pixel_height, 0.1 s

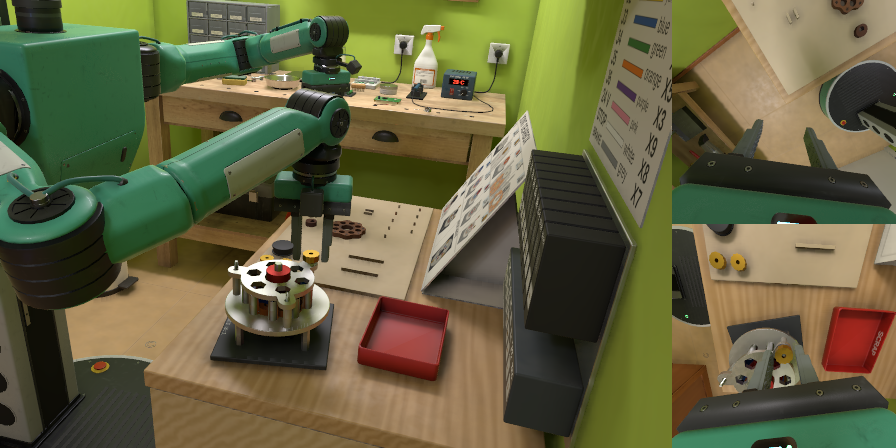R -15 384 753, 0 100 0, 100 0 -4, 32. L -10 320 1340, 0 100 0, -84 0 -54, 60. Camera 503, 2 41 91, 100 -6 0

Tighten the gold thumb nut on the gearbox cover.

R310251120500500500505 L323120184
